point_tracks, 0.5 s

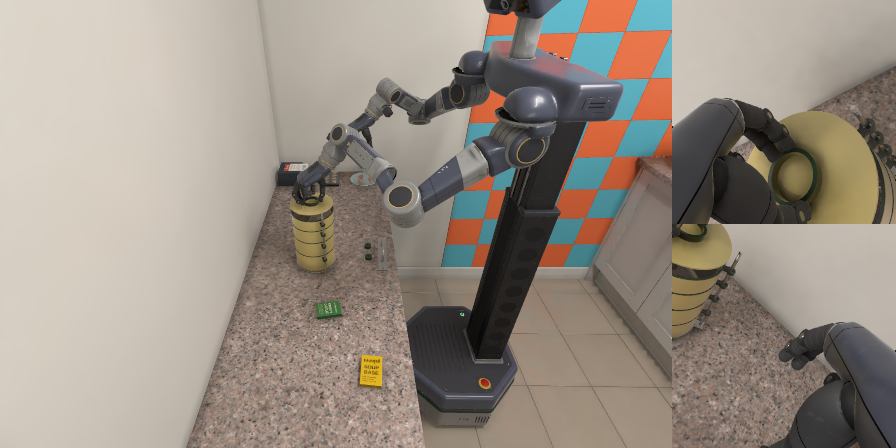R 76 -263 1304, 3 81 58, -99 10 -9, 83, tips 15 -2 124, 24 96 126, 7 96 125, -10 40 66, -21 39 60. L -81 -81 1158, 4 81 58, 99 -12 10, 44, tips 15 -17 124, 24 -77 125, 6 -76 124, -10 -40 60, -21 -39 54. Base. Camera 872, -3 -81 -58
0: (355.8, 119.0, 1.235)
1: (369.4, 150.0, 1.309)
2: (341.7, 152.4, 1.299)
3: (0.015, -0.002, 0.124)
4: (0.024, 0.096, 0.126)
5: (0.007, 0.096, 0.125)
6: (-0.010, 0.040, 0.066)
7: (-0.021, 0.039, 0.060)
10: (307.1, 164.7, 1.089)
11: (319.9, 197.1, 1.162)
12: (300.3, 199.2, 1.155)
13: (0.015, -0.017, 0.124)
14: (0.024, -0.077, 0.125)
15: (0.006, -0.076, 0.124)
16: (-0.010, -0.040, 0.060)
17: (-0.021, -0.039, 0.054)
base: (0.000, 0.000, 0.000)

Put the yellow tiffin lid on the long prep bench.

0: (355.7, 119.1, 1.235)
1: (369.3, 150.1, 1.309)
2: (341.7, 152.4, 1.299)
4: (0.024, 0.095, 0.126)
6: (-0.010, 0.041, 0.065)
10: (306.5, 159.3, 1.078)
11: (317.2, 192.6, 1.150)
12: (302.0, 194.2, 1.145)
13: (0.017, -0.037, 0.120)
14: (0.023, -0.065, 0.123)
15: (0.005, -0.067, 0.122)
16: (-0.010, -0.042, 0.056)
17: (-0.021, -0.040, 0.052)
